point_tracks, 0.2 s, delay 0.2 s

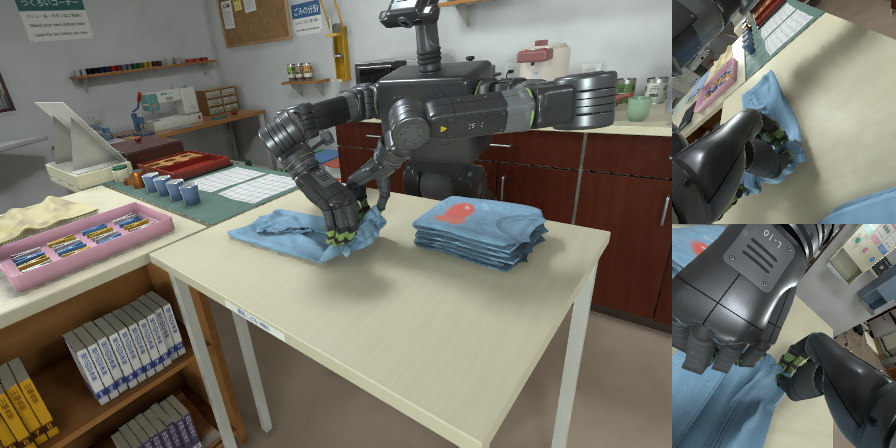R 10 22 787, 12 91 39, 75 17 -64, 2, tips 16 43 122, 21 60 125, 4 59 125, -13 55 122, -28 57 109. L 80 -22 869, 12 91 39, 79 15 -60, 4, tips 16 -41 122, 20 -60 125, 4 -60 124, -13 -56 122, -27 -58 109. Base. Camera 404, -11 -91 -40
0: (332.6, 175.4, 0.740)
1: (336.0, 233.4, 0.794)
2: (344.5, 235.6, 0.780)
3: (0.016, 0.043, 0.122)
4: (0.021, 0.060, 0.125)
5: (0.004, 0.059, 0.125)
6: (-0.013, 0.055, 0.122)
7: (-0.028, 0.057, 0.109)
10: (367.2, 158.4, 0.822)
11: (377.1, 213.6, 0.862)
12: (367.7, 212.1, 0.876)
13: (0.016, -0.041, 0.122)
14: (0.020, -0.060, 0.125)
15: (0.004, -0.060, 0.124)
16: (-0.013, -0.056, 0.122)
17: (-0.027, -0.058, 0.109)
base: (0.000, 0.000, 0.000)

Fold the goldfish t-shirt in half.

0: (314.2, 156.0, 0.742)
1: (320.8, 215.5, 0.794)
2: (328.3, 216.9, 0.781)
3: (0.017, 0.054, 0.117)
4: (0.020, 0.049, 0.121)
5: (0.004, 0.054, 0.123)
7: (-0.027, 0.056, 0.109)
10: (352.9, 140.1, 0.830)
11: (364.0, 195.5, 0.868)
12: (356.3, 194.8, 0.880)
13: (0.017, -0.052, 0.117)
14: (0.020, -0.050, 0.122)
15: (0.004, -0.056, 0.123)
